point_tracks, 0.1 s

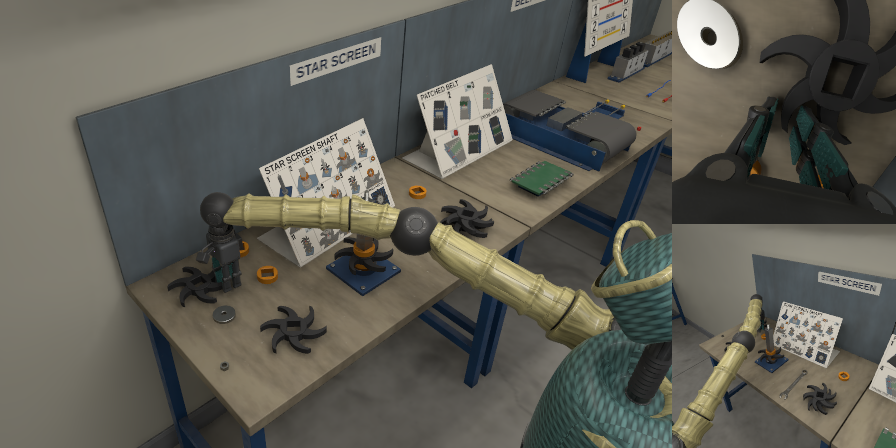R -292 151 1538, -1 80 60, -62 -47 63, 28. Base. Camera 1062, 0 -80 -60
0: (222.0, 244.5, 1.466)
1: (231.3, 284.0, 1.523)
2: (222.4, 274.4, 1.553)
base: (0.000, 0.000, 0.000)

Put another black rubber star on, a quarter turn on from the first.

0: (221.5, 244.7, 1.466)
1: (228.7, 281.4, 1.531)
2: (224.9, 277.4, 1.544)
